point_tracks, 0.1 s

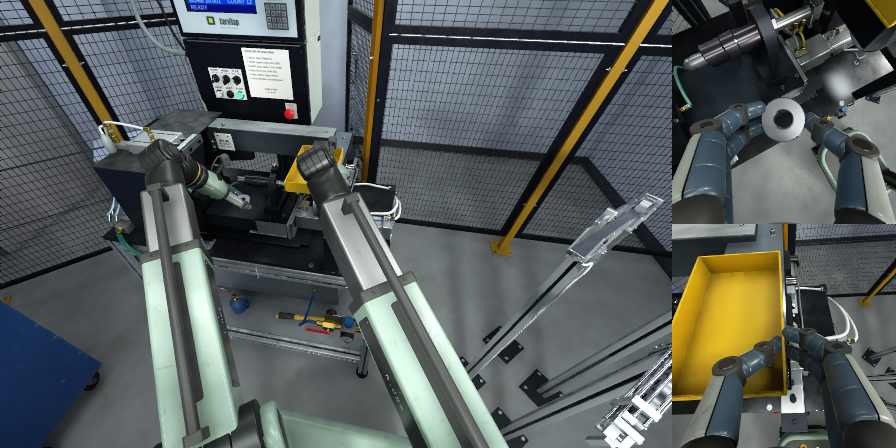R -4 -124 769, 13 -5 99, 98 13 -13, 0, tips 0 -8 144, 12 6 146, -12 6 146. L -266 -65 787, 36 28 89, 75 48 -46, 39, tips 0 29 145, 12 -28 147, -12 -28 146. Camera 718, 0 -71 -70
0: (326.3, 171.9, 0.650)
1: (329.9, 177.1, 0.770)
2: (337.1, 177.9, 0.768)
3: (0.000, -0.008, 0.144)
4: (0.012, 0.006, 0.146)
5: (-0.012, 0.006, 0.146)
10: (207.3, 182.4, 0.680)
11: (246.5, 204.7, 0.773)
12: (233.9, 195.3, 0.800)
13: (0.000, 0.029, 0.145)
14: (0.012, -0.028, 0.147)
15: (-0.012, -0.028, 0.146)

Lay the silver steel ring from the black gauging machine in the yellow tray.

0: (326.4, 171.9, 0.650)
1: (330.0, 177.1, 0.770)
2: (337.2, 177.9, 0.767)
3: (0.000, 0.020, 0.126)
4: (0.012, -0.017, 0.133)
5: (-0.012, -0.018, 0.133)
10: (215.6, 155.6, 0.655)
11: (254.3, 181.9, 0.748)
12: (245.5, 174.4, 0.770)
13: (0.000, -0.004, 0.131)
14: (0.012, -0.002, 0.138)
15: (-0.012, -0.002, 0.138)
